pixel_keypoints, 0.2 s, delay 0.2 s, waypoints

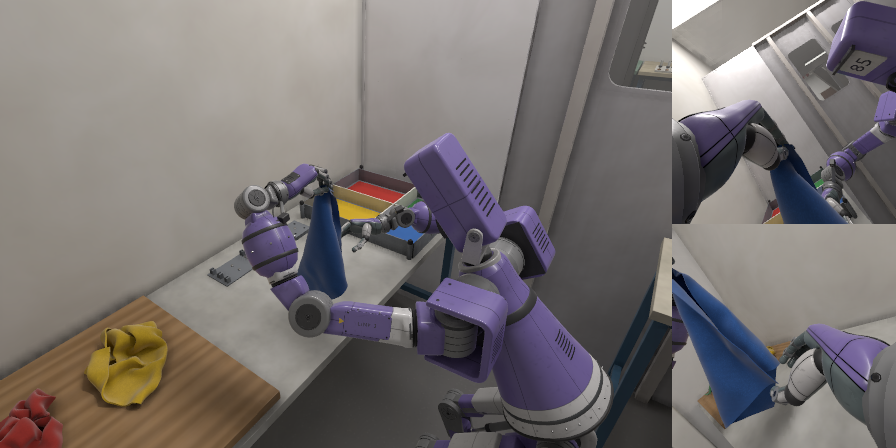R 37 68 1319, -47 73 -49, -88 -38 28, 41, tips 16 21 124, 21 76 125, 4 78 125, -12 78 122. L -25 -90 1102, 59 24 77, -44 90 6, 0, tips 12 -47 120, 17 -58 125, 4 -58 125, -12 -53 122. Base. Camera 1760, -2 -85 -52

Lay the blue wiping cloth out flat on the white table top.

R526492494519540492499527494t500496501i500502501m500498501r500499500 L460426499488453500491443500t507475486i503520491m501508496r500499500 B500500500
